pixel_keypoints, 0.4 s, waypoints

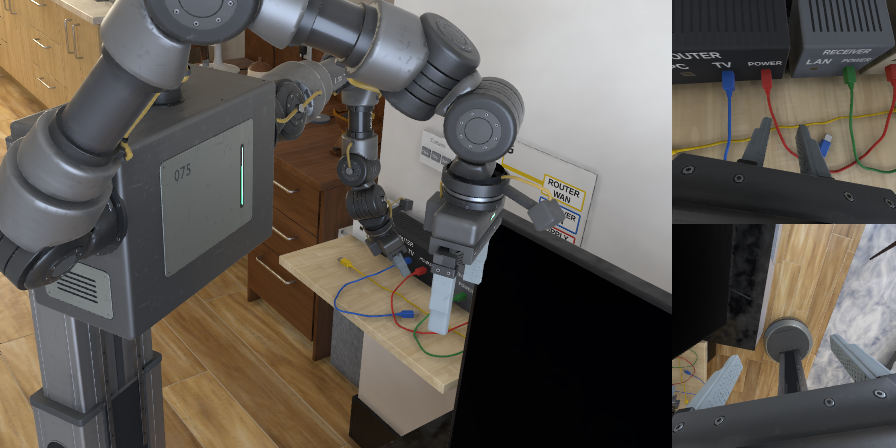R 136 80 846, -6 89 46, -45 38 -81, 110. L 155 101 1787, 42 72 56, 33 45 -83, 32. Base. Camera 1781, 6 -89 -46

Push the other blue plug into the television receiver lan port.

R634461500637568500600647500 L542552475566621466562602469
